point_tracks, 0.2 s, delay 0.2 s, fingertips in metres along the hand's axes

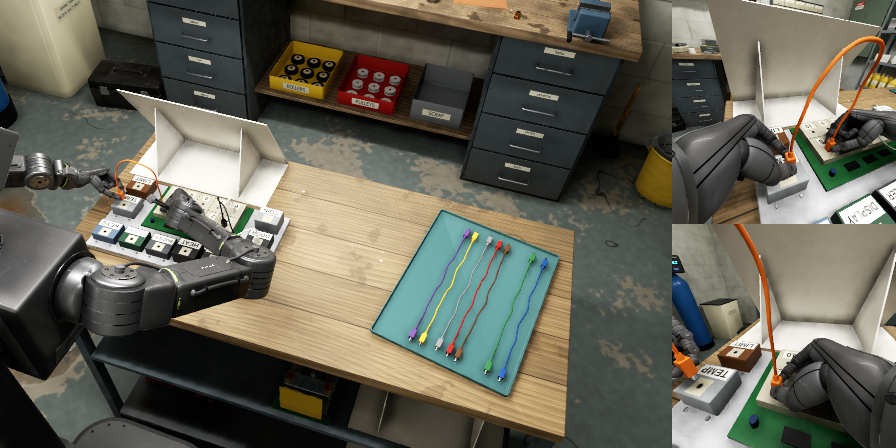R -455 -46 1585, -68 28 68, 33 -71 62, 0, tips 14 31 104, 14 48 105, 6 37 52, -8 36 47, -18 35 43. L -568 -78 1559, 62 67 40, -32 68 -66, 0, tips 12 -31 104, 13 -50 105, 6 -38 53, -9 -36 47, -19 -35 43. Base. Camera 1214, 5 -67 -74
0: (186.9, 191.4, 1.503)
1: (162.1, 208.3, 1.579)
2: (165.9, 203.1, 1.591)
3 thumb: (0.014, 0.031, 0.104)
4 index: (0.014, 0.048, 0.105)
5 middle: (0.006, 0.037, 0.052)
6 ring: (-0.008, 0.036, 0.047)
7 little: (-0.018, 0.035, 0.043)
10: (81.7, 160.4, 1.511)
11: (115.8, 195.8, 1.552)
12: (120.2, 190.7, 1.565)
13 thumb: (0.012, -0.031, 0.104)
14 index: (0.013, -0.050, 0.105)
15 middle: (0.006, -0.038, 0.053)
16 ring: (-0.009, -0.036, 0.047)
17 little: (-0.019, -0.035, 0.043)
base: (0.000, 0.000, 0.000)

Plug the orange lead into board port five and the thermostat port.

0: (186.8, 191.7, 1.505)
1: (162.1, 208.8, 1.580)
2: (165.9, 203.6, 1.592)
3 thumb: (0.016, 0.057, 0.091)
4 index: (0.019, 0.023, 0.091)
5 middle: (0.005, 0.037, 0.053)
6 ring: (-0.008, 0.035, 0.047)
10: (81.8, 160.3, 1.512)
11: (115.9, 195.6, 1.553)
12: (120.2, 190.7, 1.566)
13 thumb: (0.014, -0.044, 0.099)
14 index: (0.015, -0.037, 0.100)
17 little: (-0.018, -0.035, 0.043)
